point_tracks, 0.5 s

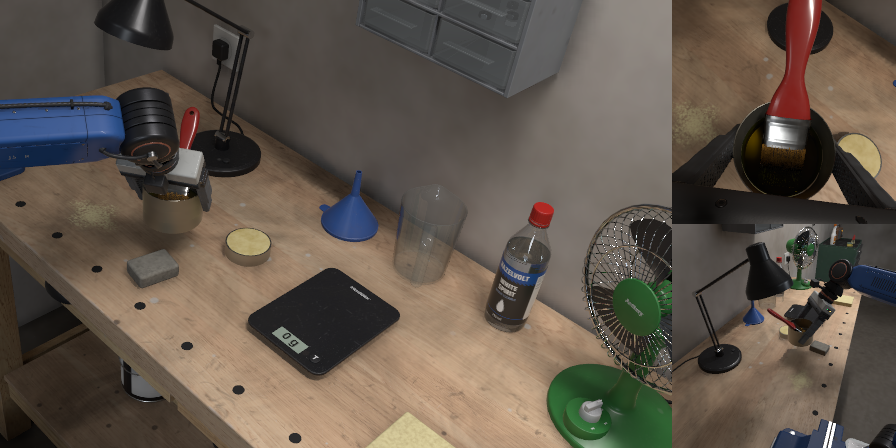R -285 -47 1409, -4 35 94, 98 18 -2, 104. Camera 932, 14 -80 -59
0: (162.7, 168.5, 1.296)
1: (139.6, 190.1, 1.410)
2: (208.2, 202.6, 1.407)

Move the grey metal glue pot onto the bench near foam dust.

0: (104.7, 141.5, 1.332)
1: (86.0, 165.2, 1.443)
2: (148.6, 174.3, 1.447)
